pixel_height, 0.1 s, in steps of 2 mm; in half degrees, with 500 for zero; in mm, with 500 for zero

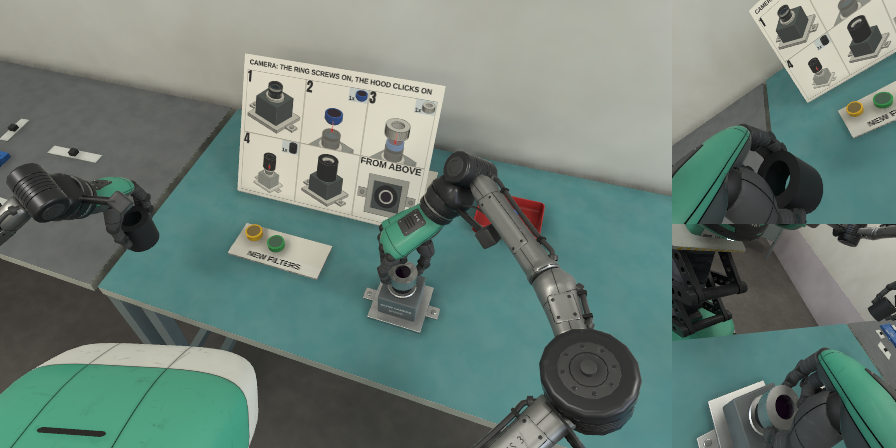R 70 736 499, 0 100 0, -96 0 -29, 26, tips 15 18 124, 16 75 125, 7 43 68, -10 40 60, -21 40 54. L -393 664 569, 0 100 0, -18 0 -98, 49, tips 14 -13 124, 24 -78 125, 6 -76 125, -10 -43 56, -22 -42 51. Camera 1636, -5 77 64, 100 6 0

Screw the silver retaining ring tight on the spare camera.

R403273450500519500485t501515497i502483497m500500498r500500498l500500498 L135226486500500500485t503458487i498523494m500519493r500501500l500500500
